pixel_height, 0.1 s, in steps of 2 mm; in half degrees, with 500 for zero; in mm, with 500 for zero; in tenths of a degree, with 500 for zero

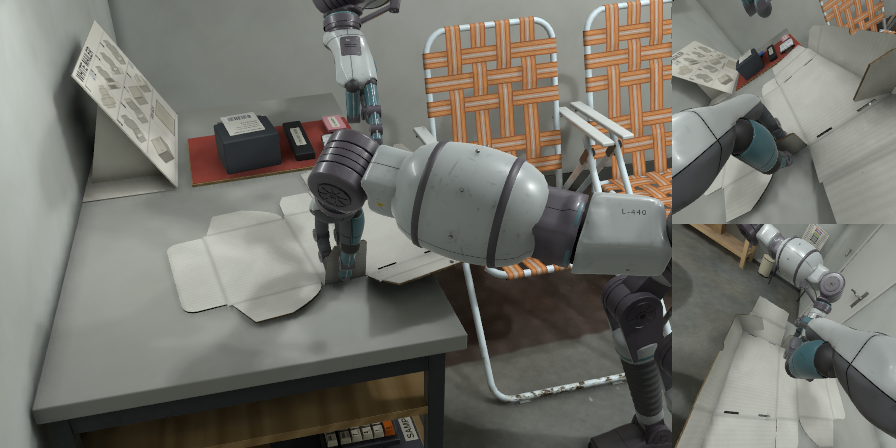R 15 496 1179, 0 100 0, 5 0 -100, 0, tips 36 102 108, 38 177 119, 7 50 80. L -28 635 960, 0 100 0, 33 0 -94, 5, tips 22 -45 154, 30 -68 156, 6 -73 155. Base. Camera 1470, -3 50 86, 100 6 0

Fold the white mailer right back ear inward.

Rt500500500i500500500m500500500 L341263418500500500495t500496500i500504499m500505500 B500500500
